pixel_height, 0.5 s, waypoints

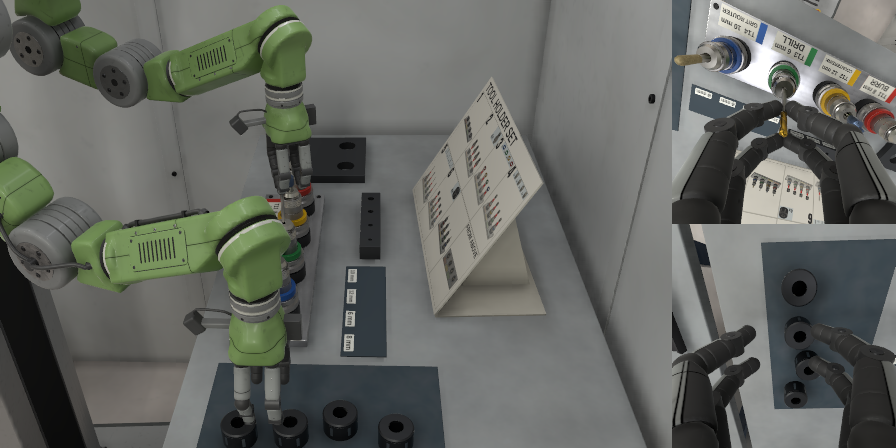R -110 695 646, 0 100 0, 5 0 100, 52, tips 18 -34 147, 18 34 147, -18 34 147, -18 -34 147. L -94 604 1038, 0 100 0, -32 0 95, 1, tips 18 8 147, 18 -9 146, -18 -6 146, -18 5 146. Base. Camera 812, -1 55 83, 100 3 0

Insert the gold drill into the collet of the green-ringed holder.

R266394117500500500501t500500500i500500500m500500500r500499500 L290187198500500500499t500490495i500515493m500512494r500488494 B500500500
